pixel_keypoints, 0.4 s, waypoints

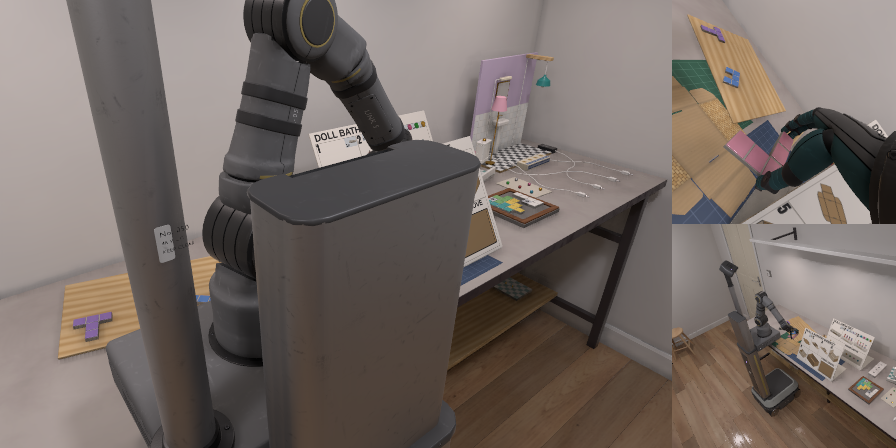R 7 15 948, -2 88 47, -76 -32 57, 66, tips 13 0 105, 18 79 106, 3 79 105. Base. Camera 636, 1 -89 -46

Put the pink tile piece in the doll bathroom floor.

R572419485580517484554495487t500514501i500491501m500496500 B500500500
